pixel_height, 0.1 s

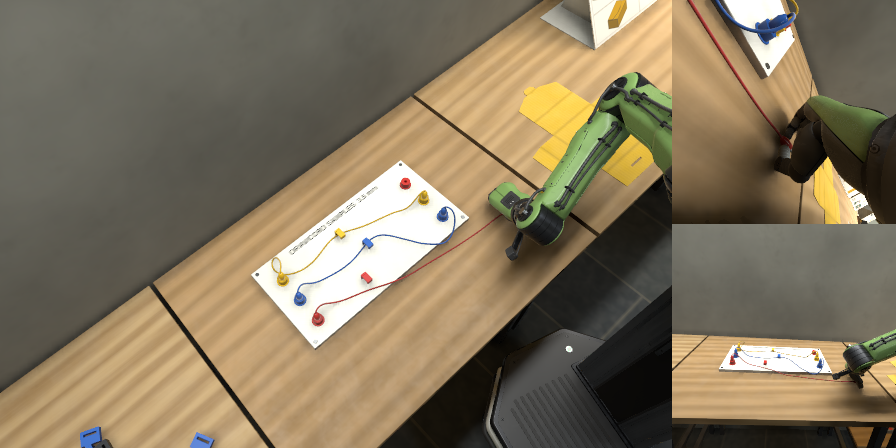R 343 1105 672, 39 86 34, -61 -4 79, 3, tips 17 34 105, 18 60 107, 7 43 68, -10 40 61. Base. Camera 1104, -6 86 50, 100 6 0

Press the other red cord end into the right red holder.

R509208000500499500498t500501500i501497499m500500498r500500499 B500500500
